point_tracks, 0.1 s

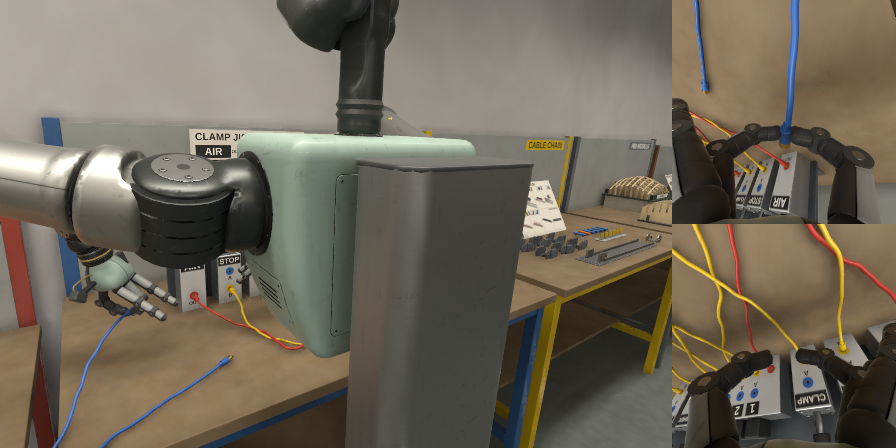R -157 143 1062, -12 83 54, -97 1 -24, 23, tips 0 -21 129, 23 103 129, 0 20 131, -23 99 133. L -448 199 850, 21 87 44, -96 10 27, 7, tips 0 15 128, 23 -101 130, 0 -10 130, -23 -102 130. Base. Camera 527, 4 -97 -25
0: (279.7, 239.6, 0.997)
1: (285.6, 274.8, 1.067)
2: (269.6, 275.5, 1.056)
3: (0.000, -0.021, 0.129)
4: (0.023, 0.103, 0.129)
5: (0.000, 0.020, 0.131)
6: (-0.023, 0.099, 0.133)
10: (104.4, 268.8, 0.798)
11: (125.6, 313.9, 0.854)
12: (135.4, 313.5, 0.847)
13: (0.000, 0.015, 0.128)
14: (0.023, -0.101, 0.130)
15: (0.000, -0.010, 0.130)
16: (-0.023, -0.102, 0.130)
base: (0.000, 0.000, 0.000)

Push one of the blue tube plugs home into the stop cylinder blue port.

0: (266.7, 246.6, 0.954)
1: (274.8, 283.5, 1.022)
2: (257.9, 283.6, 1.015)
6: (-0.023, 0.102, 0.129)
10: (75.8, 264.7, 0.783)
11: (102.9, 310.5, 0.839)
12: (110.6, 309.3, 0.834)
13: (0.000, 0.000, 0.118)
15: (0.000, 0.014, 0.112)
16: (-0.023, -0.104, 0.128)
